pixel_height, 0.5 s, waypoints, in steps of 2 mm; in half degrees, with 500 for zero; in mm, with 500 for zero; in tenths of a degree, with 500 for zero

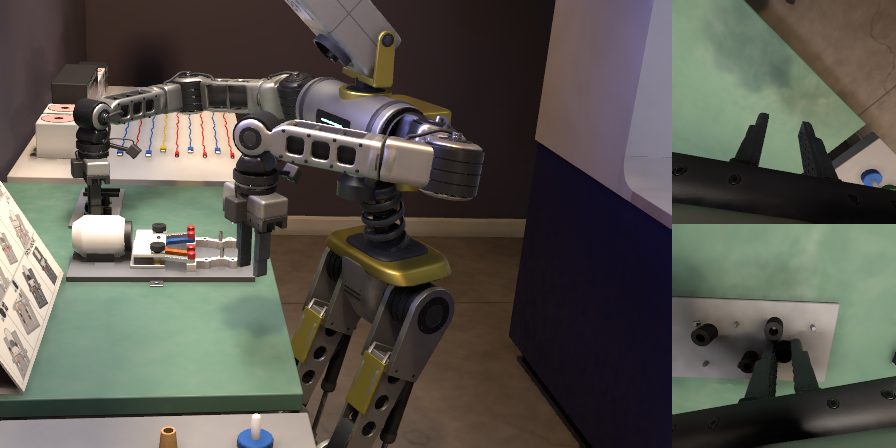R -476 623 1769, 0 100 0, 42 0 -91, 17. L -95 515 1261, 0 100 0, 62 0 -79, 35. Base. Camera 1547, 2 33 94, 100 -7 0

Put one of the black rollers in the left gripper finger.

R097193482500500500491 L251262516 B500500500
